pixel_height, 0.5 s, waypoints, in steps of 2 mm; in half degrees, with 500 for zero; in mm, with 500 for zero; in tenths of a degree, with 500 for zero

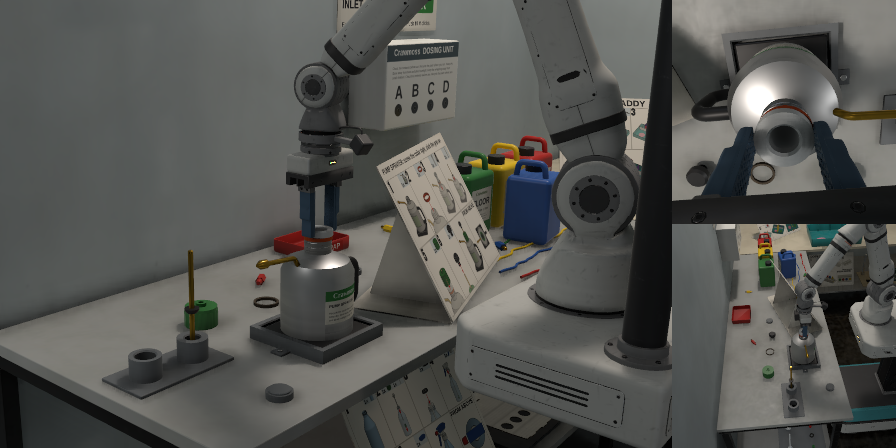R -18 359 1306, 0 100 0, -63 0 -78, 44. Base. Camera 1309, 1 26 97, 100 -2 0

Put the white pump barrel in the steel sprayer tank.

R318225475500500500516
